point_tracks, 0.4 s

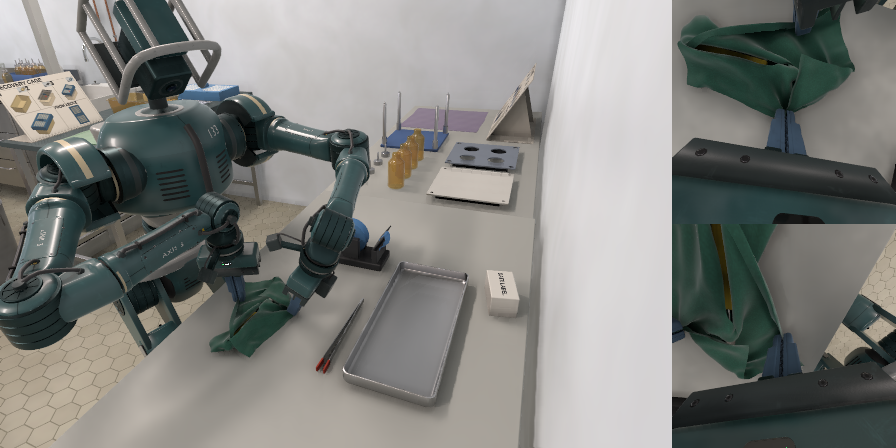R -201 145 893, 5 80 60, -100 6 0, 2. L -80 161 845, -36 72 59, 40 -45 80, 2. Base. Camera 1440, -5 -88 -48
0: (226.4, 249.2, 0.821)
1: (243.1, 293.1, 0.893)
2: (232.6, 293.7, 0.893)
10: (314.2, 264.6, 0.774)
11: (296.7, 302.3, 0.853)
12: (291.4, 309.0, 0.836)
base: (0.000, 0.000, 0.000)

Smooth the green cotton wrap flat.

0: (226.3, 246.1, 0.819)
1: (242.6, 290.4, 0.891)
2: (232.9, 290.9, 0.891)
10: (318.1, 262.7, 0.767)
11: (299.8, 301.2, 0.846)
12: (295.0, 307.4, 0.830)
